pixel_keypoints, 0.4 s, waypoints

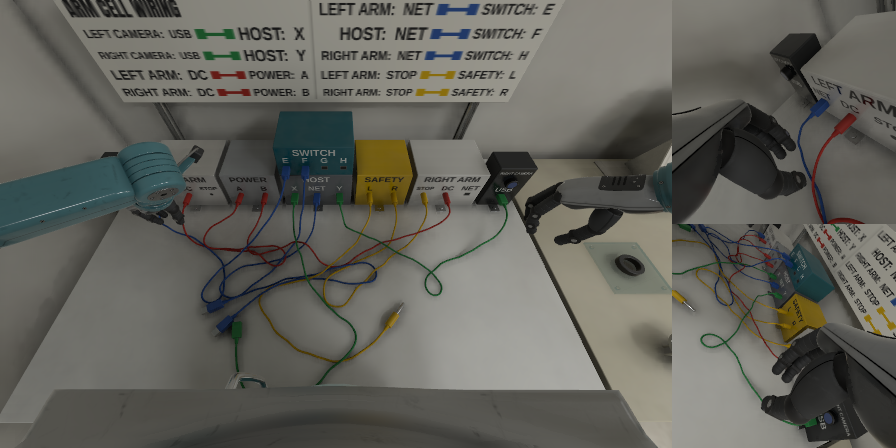R 359 12 447, 0 57 82, -77 -53 36, 28, tips 16 25 124, 24 68 125, 7 69 125. L -359 -12 569, 2 46 89, 98 16 -10, 27, tips 15 -26 125, 24 -68 126, 6 -68 125. Base. Head 0 55. Camera 547, 0 -57 -82

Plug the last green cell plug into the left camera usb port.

R770435499724520501697499497t500500500i500500500m500500500 L301454506347498514327501499t500500500m499500500 B500500500
